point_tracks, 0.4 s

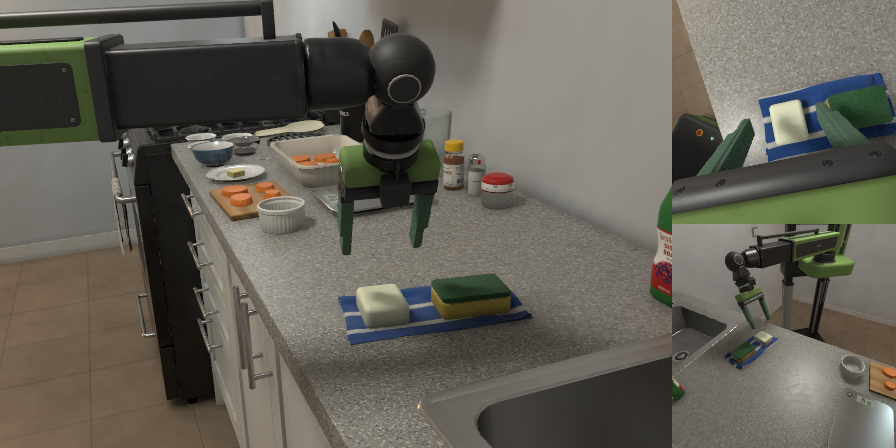R 58 19 889, -3 69 72, 99 -10 13, 81. Camera 435, -5 -94 -33
0: (387.6, 168.4, 0.803)
1: (341.4, 241.8, 0.883)
2: (418.0, 233.9, 0.896)

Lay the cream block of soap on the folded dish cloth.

done
